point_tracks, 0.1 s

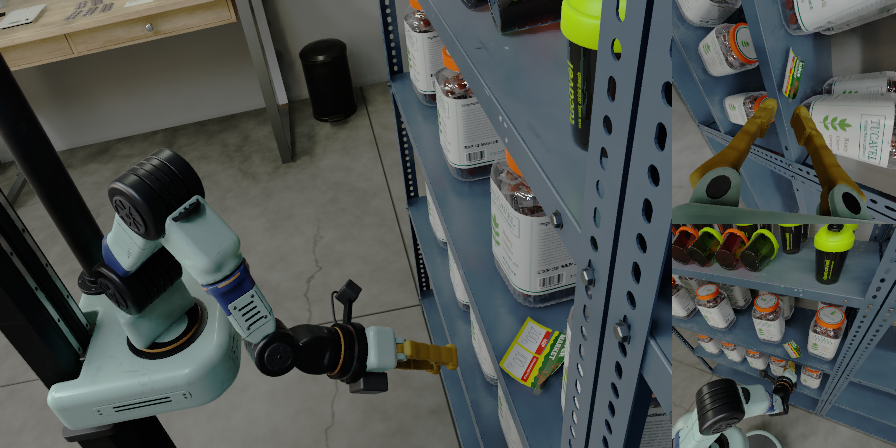R 128 170 753, 89 16 43, 46 -36 -81, 20. Camera 1574, -18 -76 -62
0: (353.5, 351.5, 0.701)
1: (427.5, 360.8, 0.769)
2: (446.6, 355.2, 0.737)

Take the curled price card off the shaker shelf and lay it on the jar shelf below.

done
